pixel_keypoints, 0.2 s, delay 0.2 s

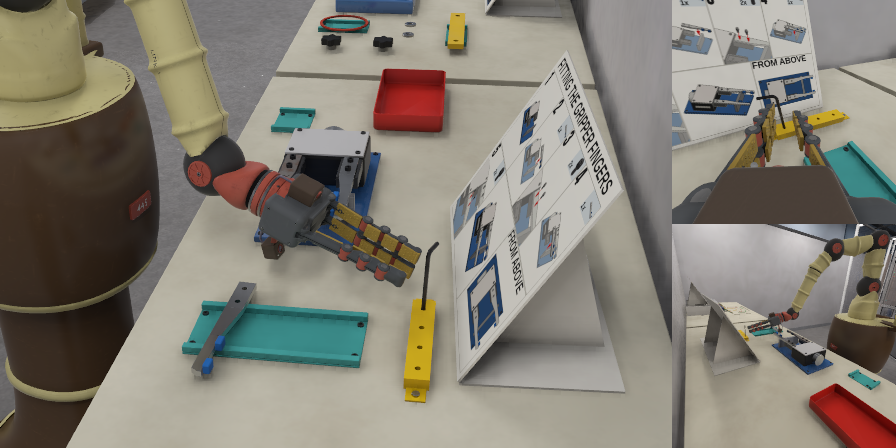R 76 52 1139, 86 47 -20, -43 46 -78, 28. Base. Camera 691, -1 -86 -50

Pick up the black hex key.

R478446501556519494537541495 B500500500
